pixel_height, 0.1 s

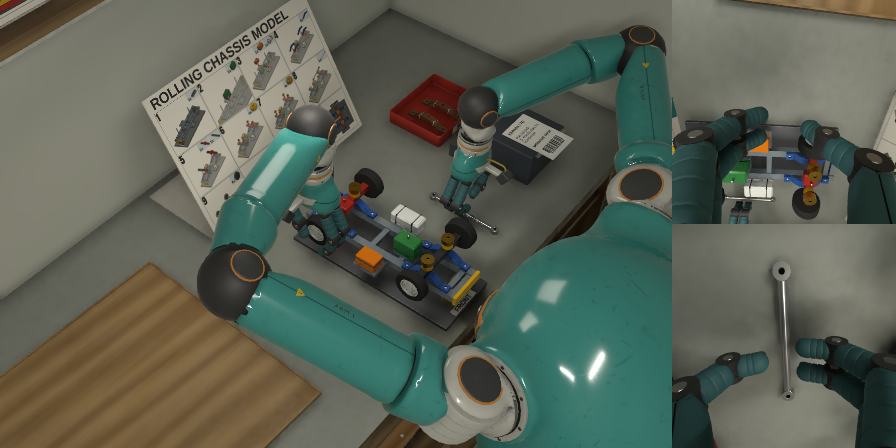R 229 1283 1213, 0 100 0, -64 0 -77, 22, tips 0 -21 130, 12 17 131, -12 18 131. L -46 1143 1007, 0 100 0, -78 0 62, 30, tips 0 24 145, 12 -22 146, -12 -23 147. Base. Camera 1315, -1 74 67, 100 1 0

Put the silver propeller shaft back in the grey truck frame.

R465202031500500500496t500502498i500498499m500497499 L314236172500500500499t500500500i500500500m500500500 B500500500
